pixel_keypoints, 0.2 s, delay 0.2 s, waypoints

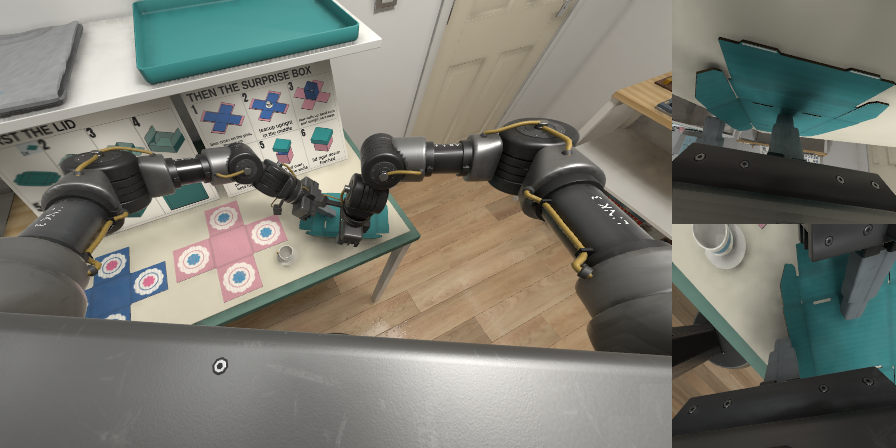R 13 42 678, -24 50 83, 5 -85 52, 0. L -15 -33 737, 72 39 58, 5 -86 51, 0. Base. Head 3 59. Camera 635, 0 -52 -85

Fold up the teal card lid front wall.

R518473503503514502505504502 L462458509494481510494489510 B500500500 E499500
